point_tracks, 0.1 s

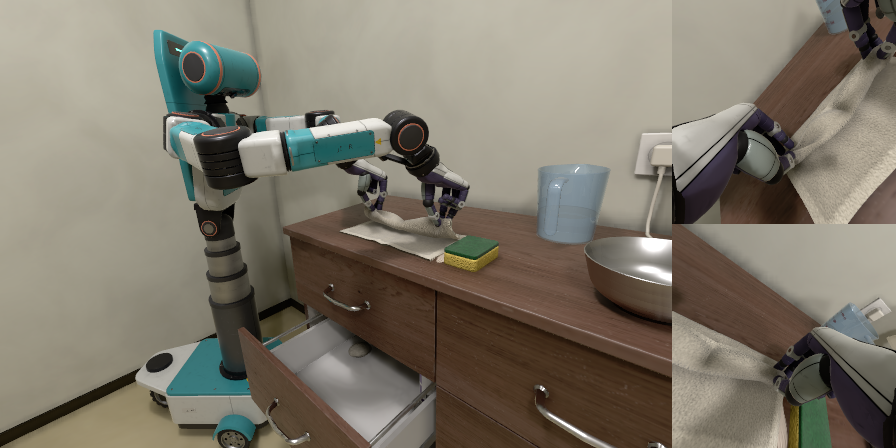R 226 -8 706, 8 95 30, 89 -21 40, 1, tips 16 41 121, 24 58 122, 6 57 122, -8 28 64, -17 31 57. L 100 -45 859, 8 95 30, -90 20 -39, 2, tips 17 -41 119, 23 -58 122, 5 -58 122, -8 -28 64, -17 -31 56. Camera 1097, -8 -95 -30
0: (440.3, 163.2, 0.670)
1: (435.8, 220.1, 0.702)
2: (443.3, 218.1, 0.711)
3: (0.016, 0.041, 0.121)
4: (0.024, 0.058, 0.122)
5: (0.006, 0.057, 0.122)
6: (-0.008, 0.028, 0.064)
7: (-0.017, 0.031, 0.057)
10: (370.9, 159.5, 0.824)
11: (369.6, 206.5, 0.855)
12: (376.8, 204.9, 0.863)
13: (0.017, -0.041, 0.119)
14: (0.023, -0.058, 0.122)
15: (0.005, -0.058, 0.122)
16: (-0.008, -0.028, 0.064)
17: (-0.017, -0.031, 0.056)

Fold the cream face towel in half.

0: (435.4, 174.2, 0.665)
1: (431.2, 230.9, 0.697)
2: (438.4, 228.9, 0.705)
3: (0.016, 0.050, 0.118)
4: (0.023, 0.052, 0.120)
5: (0.006, 0.052, 0.120)
6: (-0.009, 0.028, 0.063)
7: (-0.016, 0.031, 0.058)
10: (366.5, 168.7, 0.818)
11: (365.6, 215.5, 0.849)
12: (372.3, 214.1, 0.857)
13: (0.017, -0.047, 0.117)
14: (0.023, -0.055, 0.121)
15: (0.006, -0.056, 0.120)
16: (-0.008, -0.028, 0.063)
17: (-0.016, -0.031, 0.057)
